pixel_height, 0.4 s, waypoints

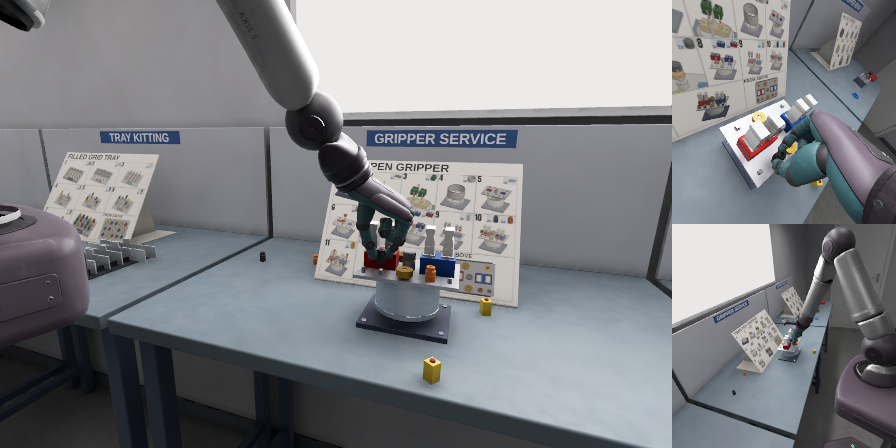R 76 176 555, -3 98 17, 99 0 15, 4, tips 15 33 124, 16 59 125, 7 46 63, -10 42 56, -22 42 51. Base. Camera 311, 0 23 97, 100 -1 0

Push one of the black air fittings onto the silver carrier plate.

R381259120500500500496t501511497i502489496m500499501r500500500l500500500 B500500500
